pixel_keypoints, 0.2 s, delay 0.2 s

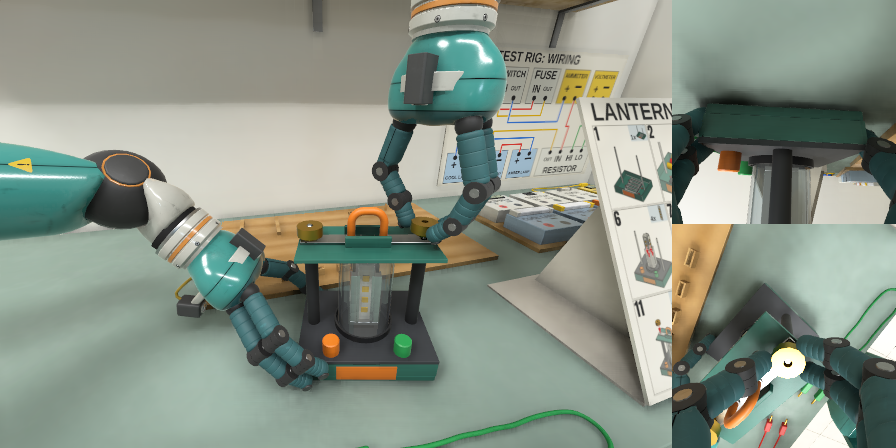R 85 -6 261, 0 91 41, 73 28 -63, 18, tips 0 -17 145, 12 17 146, -12 19 146. L -29 117 314, 72 63 28, 0 -40 91, 103, tips 0 60 146, 12 -60 147, -12 -60 147. Base. Head -16 24. Camera 1078, 0 -91 -41

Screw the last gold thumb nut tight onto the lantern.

R604285505564483513607501496t500495500i500503500m500503500 L390557503478602487470707533t500463499i500532500m500532500 B500500500 E500500
